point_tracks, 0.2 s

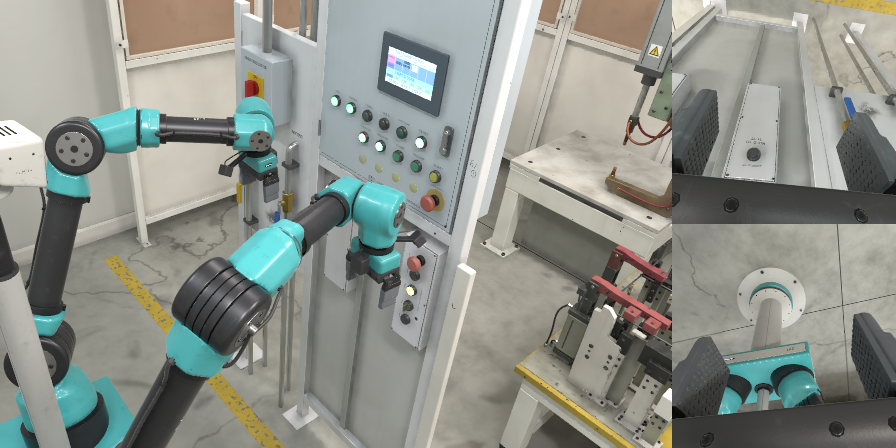R 70 127 1209, -7 82 56, 60 49 -63, 94. L -190 -92 1478, -1 80 60, -63 -47 62, 91. Camera 2022, 7 -83 -56
0: (376.1, 237.5, 1.142)
1: (352.2, 270.2, 1.245)
2: (387.9, 301.1, 1.173)
10: (255.4, 143.6, 1.406)
11: (246.8, 176.6, 1.512)
12: (271.2, 195.9, 1.443)

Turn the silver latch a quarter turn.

0: (377.8, 245.3, 1.130)
1: (354.1, 277.5, 1.234)
2: (389.1, 309.6, 1.160)
10: (256.5, 143.8, 1.396)
11: (251.1, 176.2, 1.505)
12: (274.9, 194.9, 1.437)
